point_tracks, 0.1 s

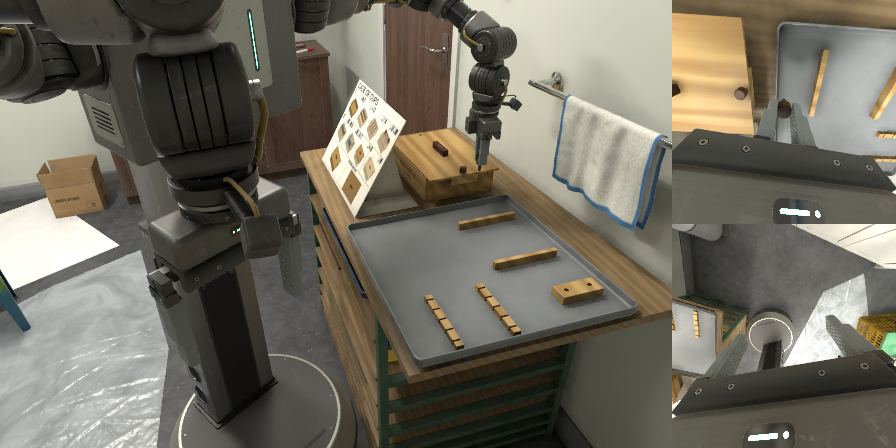R -87 86 463, 7 85 53, -70 42 -58, 110. L 381 -173 1284, 6 85 53, 8 52 -85, 19. Base. Camera 718, -7 -85 -53
0: (219.0, 203.7, 0.399)
1: (294.3, 280.0, 0.501)
2: (183.0, 352.6, 0.425)
10: (484.4, 113.3, 1.220)
11: (482.3, 160.4, 1.267)
12: (477.5, 154.4, 1.300)
base: (0.000, 0.000, 0.000)

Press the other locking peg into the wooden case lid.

0: (219.3, 203.8, 0.399)
1: (294.5, 280.2, 0.501)
2: (183.2, 352.8, 0.425)
10: (473.4, 107.4, 1.260)
11: (471.1, 151.8, 1.315)
12: (468.1, 148.9, 1.332)
